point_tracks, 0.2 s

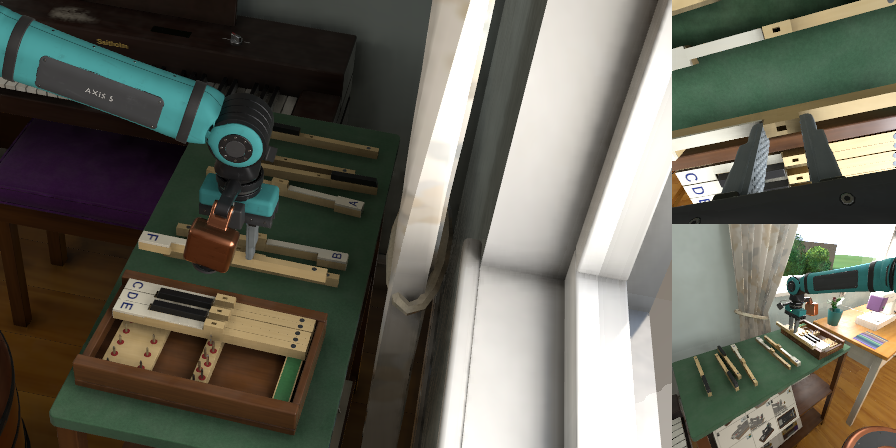R -152 37 1520, -8 75 65, 98 19 -10, 29. Camera 1137, 9 -76 -65
0: (238.5, 186.7, 1.442)
1: (221.8, 243.7, 1.522)
2: (252.2, 249.9, 1.517)

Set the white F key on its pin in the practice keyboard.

0: (226.8, 212.1, 1.395)
1: (214.2, 270.8, 1.474)
2: (237.1, 275.6, 1.471)
